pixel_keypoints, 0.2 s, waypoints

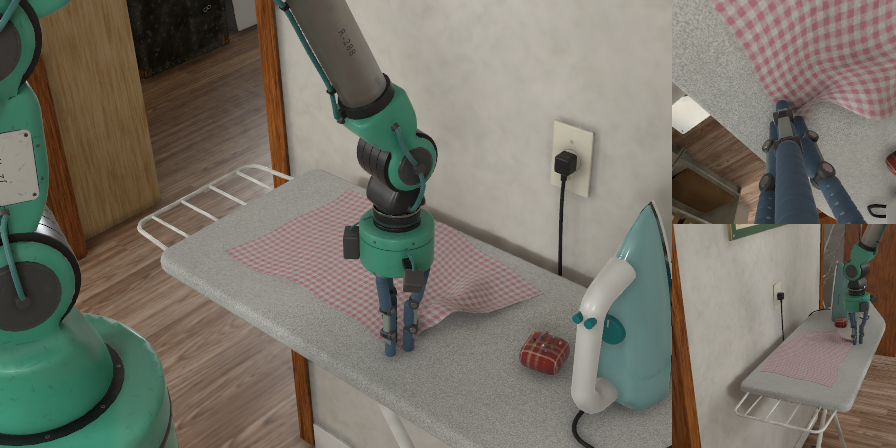R 86 166 1476, 3 86 50, 59 -42 69, 16. Camera 1845, -6 -84 -55

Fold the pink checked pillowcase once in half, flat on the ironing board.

R558571502554682505562671498
